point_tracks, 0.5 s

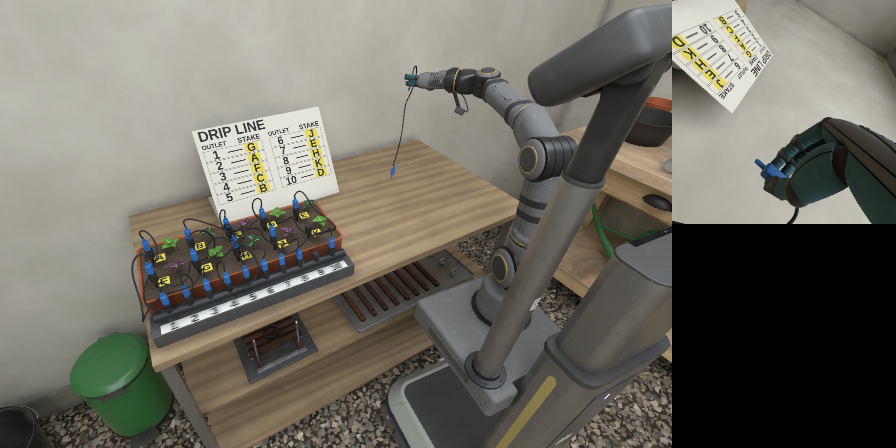R 226 -421 1055, -35 -36 87, -93 1 -37, 8, tips 13 29 104, 18 50 105, 3 50 105. Base. Camera 1544, 0 -78 -63
0: (435.2, 81.6, 0.951)
1: (415.0, 81.8, 1.060)
2: (407.1, 80.5, 1.050)
3: (0.013, 0.029, 0.104)
4: (0.018, 0.050, 0.105)
5: (0.003, 0.050, 0.105)
base: (0.000, 0.000, 0.000)

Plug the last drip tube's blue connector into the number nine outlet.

0: (442.7, 74.6, 0.948)
1: (415.1, 66.6, 1.038)
2: (409.8, 67.5, 1.029)
3: (0.015, 0.044, 0.099)
4: (0.017, 0.040, 0.101)
5: (0.003, 0.045, 0.103)
